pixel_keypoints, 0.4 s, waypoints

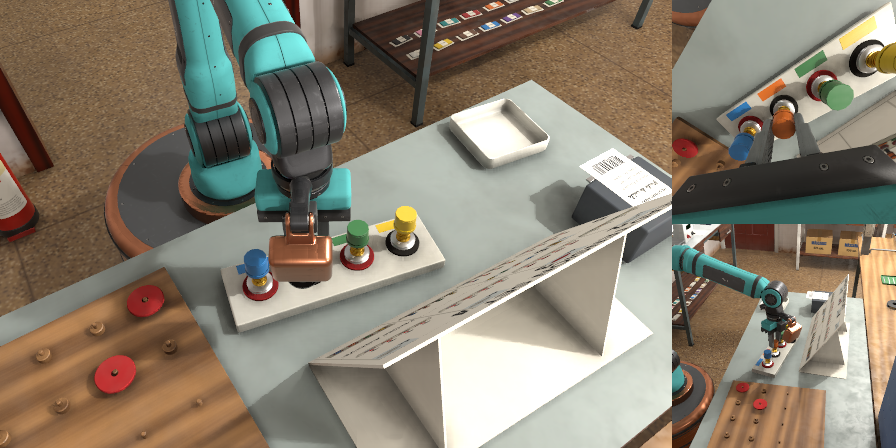R -38 28 737, 1 65 76, 100 -1 0, 28. Camera 664, -1 -65 -76

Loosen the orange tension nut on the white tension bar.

R466434500468537492475520508
